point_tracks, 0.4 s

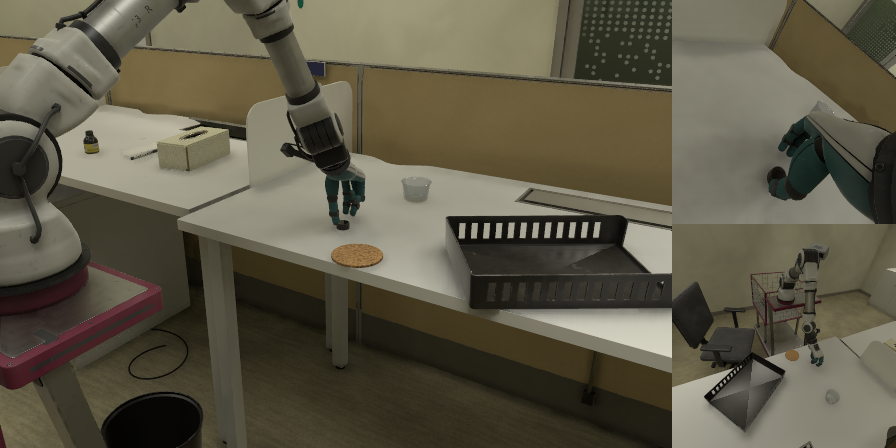R 15 -22 1315, 2 92 38, 48 -34 81, 44, tips 15 18 124, 24 77 125, 6 77 125, -10 40 66. Camera 504, -1 -93 -38
0: (341.0, 158.7, 1.269)
1: (334.7, 217.7, 1.289)
2: (348.6, 207.9, 1.341)
3: (0.015, 0.018, 0.124)
4: (0.024, 0.077, 0.125)
5: (0.006, 0.077, 0.125)
6: (-0.010, 0.040, 0.066)

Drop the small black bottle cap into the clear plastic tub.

0: (340.3, 158.2, 1.268)
1: (334.0, 217.3, 1.288)
2: (348.0, 207.4, 1.340)
